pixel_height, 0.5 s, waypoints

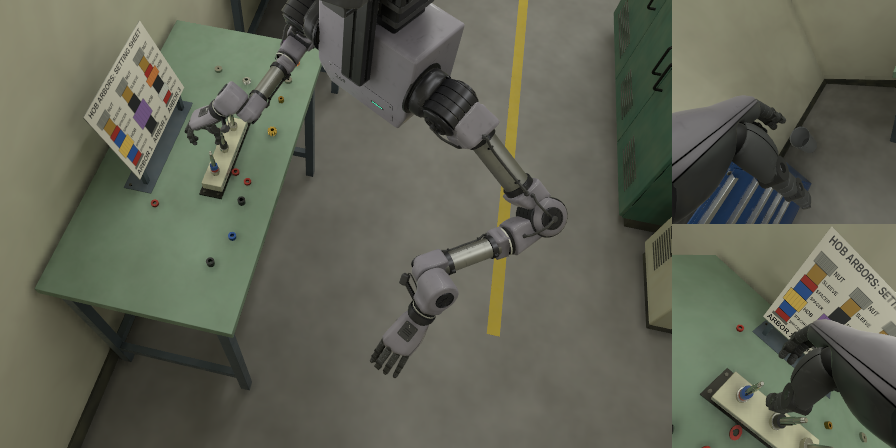R -368 1469 1138, 0 100 -1, -100 0 8, 54, tips 14 12 124, 24 81 125, 5 81 125, -11 40 66, -27 38 59. L 182 1372 442, 0 100 0, 69 0 73, 96, tips 15 12 123, 26 -105 124, 5 -106 125, -16 -106 122, -40 -102 103. Base. Camera 1677, 3 87 50, 100 -3 0

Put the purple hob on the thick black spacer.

R213105207501605500499t500500500i500499500m500499500r500500500l500500500 L391344305
